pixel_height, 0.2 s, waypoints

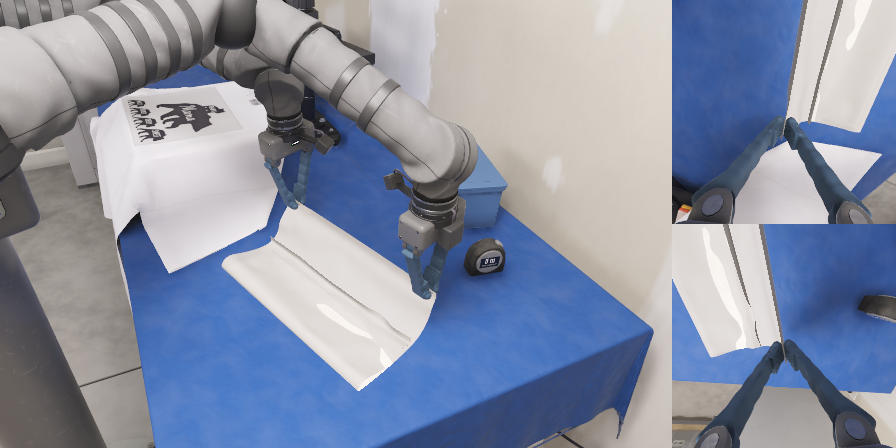R 147 567 610, 5 100 6, 74 -7 67, 1. L -80 566 862, 5 100 4, -75 7 -66, 1. Camera 664, 0 59 81, 100 -1 0

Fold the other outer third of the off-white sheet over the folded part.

R420291101507500491499 L286200101508500491499
